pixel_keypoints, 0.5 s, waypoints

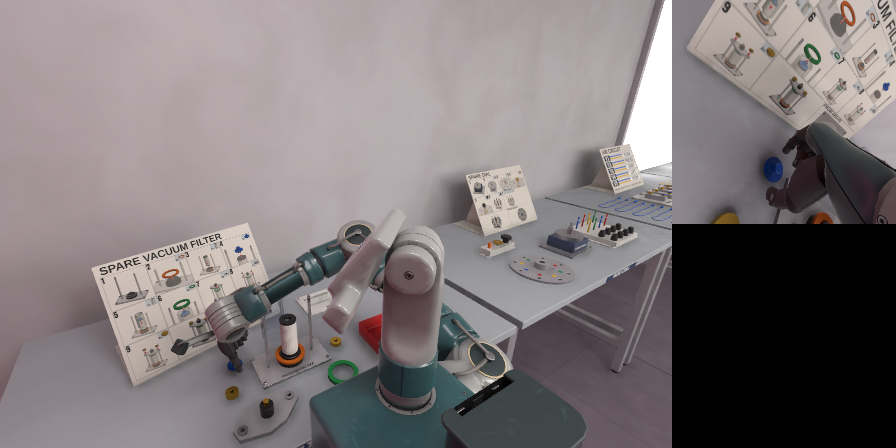R -255 338 860, 17 88 44, -51 -30 80, 35, tips 15 12 124, 15 81 125, 6 44 74, -10 40 66, -22 39 59. Base. Camera 657, -2 -93 -37

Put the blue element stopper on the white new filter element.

R383646501401708505395691497t500505500i500495500m500500500r500500500l500500499 B500500500
